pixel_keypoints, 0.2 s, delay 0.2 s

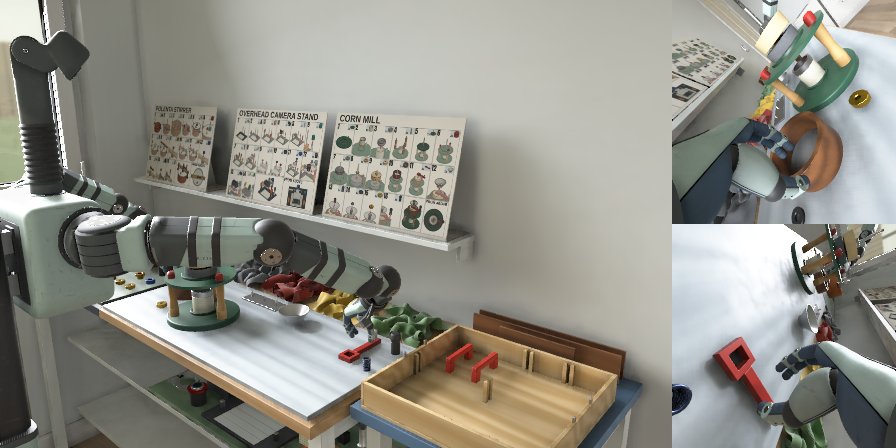R 62 267 1370, 21 87 45, -74 -16 66, 40, tips 13 13 104, 20 66 105, 5 65 105, -8 34 56. L -510 138 1774, 21 96 16, -90 12 42, 33, tips 13 -16 105, 20 -61 106, 5 -62 105, -8 -34 56. Base. Camera 657, -1 -97 -25

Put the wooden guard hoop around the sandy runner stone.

R515603500535671498514658502t500500500i500500500m500500500r500500500 L326512501330569500342567502t500498500i500500500m500502500r500500499 B500500500
